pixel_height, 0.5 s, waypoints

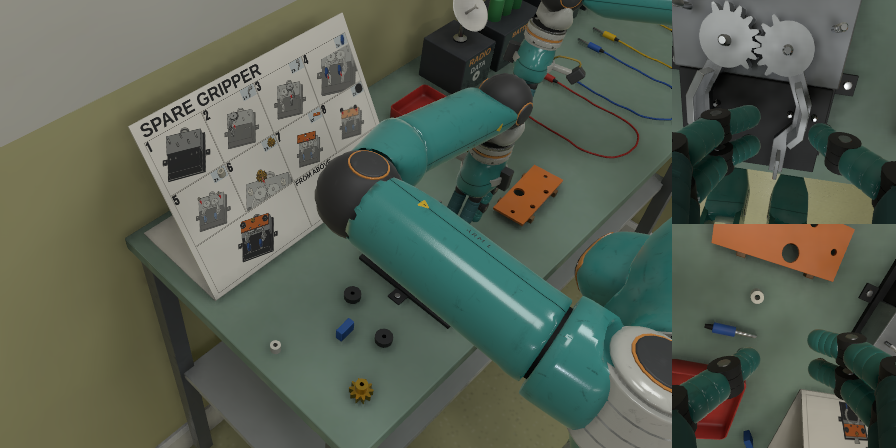R 315 777 922, -18 97 -15, -32 -20 -93, 32, tips 0 -25 145, 12 24 147, -12 24 147. L 229 813 720, -4 100 -3, 64 4 77, 33, tips 0 26 145, 12 -24 146, -12 -24 147. Base. Camera 915, 2 75 66, 100 -3 0

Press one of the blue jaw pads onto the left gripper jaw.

R496127138505502515501t500500500i500500500m500500500 L406254111501408498501t500500500i500500500m500499500 B500500500
